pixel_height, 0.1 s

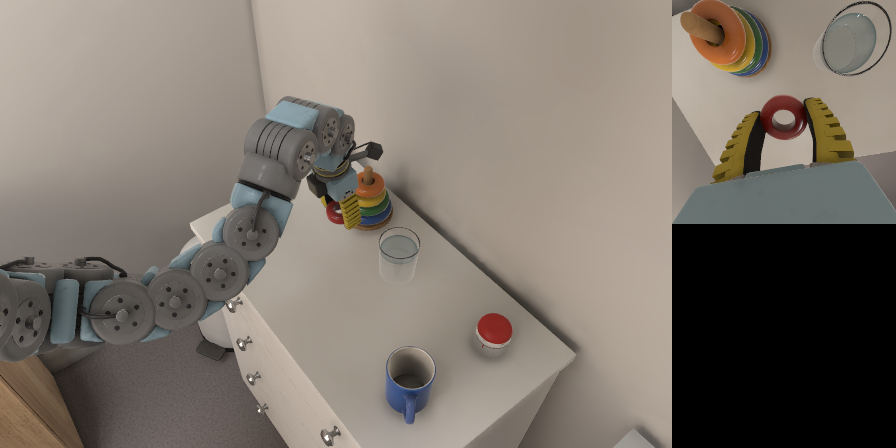R -7 822 771, 11 99 10, 59 1 -80, 52. Base. Camera 948, -1 74 67, 100 2 0

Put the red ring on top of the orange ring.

R343198140500500498495 B500500500
